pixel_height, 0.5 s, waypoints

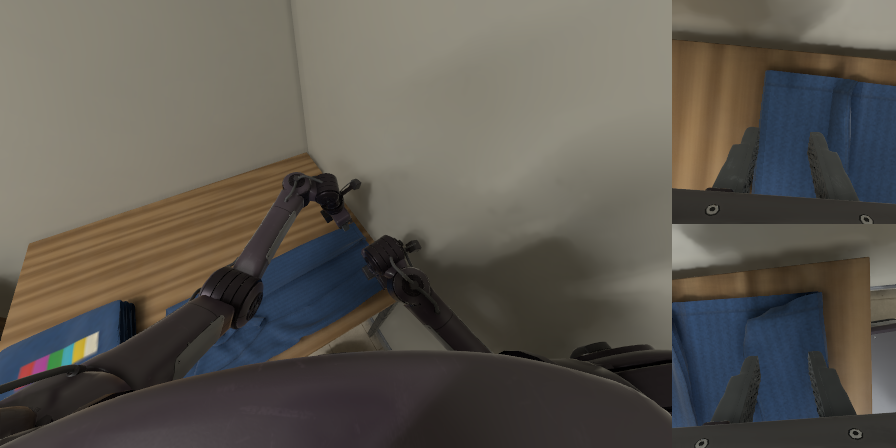R 123 619 272, 11 97 24, 48 16 -86, 38. L 22 623 455, 23 96 18, 49 4 -87, 39. Base. Head -5 54. Camera 706, 0 81 58, 100 0 0

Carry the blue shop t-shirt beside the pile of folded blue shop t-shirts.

R383272034486500492500 L351225032498501494500 B500500500
